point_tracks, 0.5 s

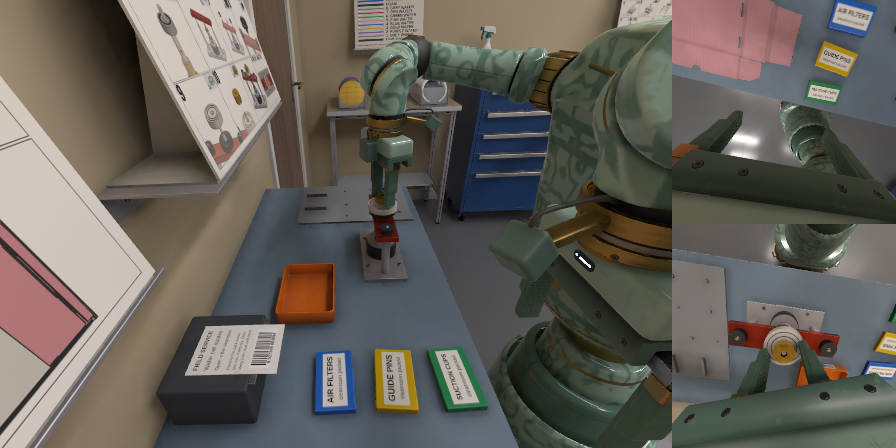R 92 -58 628, 4 85 53, 36 48 -80, 40. L 194 113 268, 5 85 53, -1 -53 85, 110. Base. Camera 434, -4 -85 -53
0: (384.8, 132.4, 0.565)
1: (374.9, 187.3, 0.652)
2: (389.6, 199.9, 0.604)
10: (628.8, 241.2, 0.205)
11: (525.9, 301.4, 0.323)
12: (626.9, 445.0, 0.213)
base: (0.000, 0.000, 0.000)

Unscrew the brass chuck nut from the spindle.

0: (384.7, 132.8, 0.565)
1: (391.9, 188.7, 0.646)
2: (371.8, 198.9, 0.612)
10: (628.7, 241.4, 0.205)
11: (525.8, 301.5, 0.323)
12: (626.7, 445.2, 0.213)
